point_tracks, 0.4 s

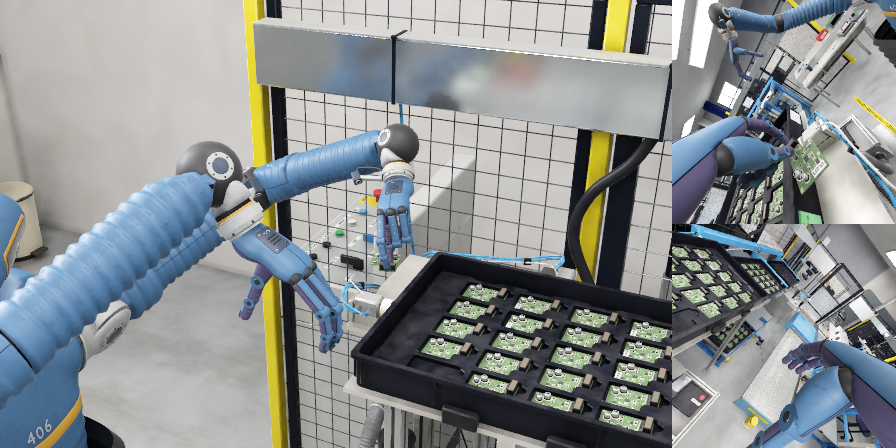R -67 138 1158, 1 90 44, 89 19 -42, 116, tips 15 -27 139, 23 111 142, 6 111 142, -11 111 137. L 119 65 1650, 15 98 14, 25 -17 95, 0, tips 24 -71 137, 25 -93 143, 7 -34 81, -9 -31 70. Camera 885, -2 -90 -44
0: (282.8, 246.2, 1.106)
1: (244.8, 311.9, 1.187)
2: (330.3, 335.8, 1.130)
3: (0.015, -0.027, 0.139)
4: (0.023, 0.111, 0.142)
5: (0.006, 0.111, 0.142)
6: (-0.011, 0.111, 0.137)
10: (386.9, 195.9, 1.634)
11: (396.8, 255.0, 1.659)
12: (394.9, 257.1, 1.640)
13: (0.024, -0.071, 0.137)
14: (0.025, -0.093, 0.143)
15: (0.007, -0.034, 0.081)
16: (-0.009, -0.031, 0.070)

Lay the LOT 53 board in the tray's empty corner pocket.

0: (282.7, 246.2, 1.105)
1: (244.7, 312.0, 1.187)
2: (330.2, 335.8, 1.129)
10: (387.1, 196.7, 1.628)
11: (397.3, 255.9, 1.654)
12: (395.7, 258.0, 1.635)
13: (0.024, -0.073, 0.136)
14: (0.024, -0.088, 0.144)
15: (0.007, -0.035, 0.081)
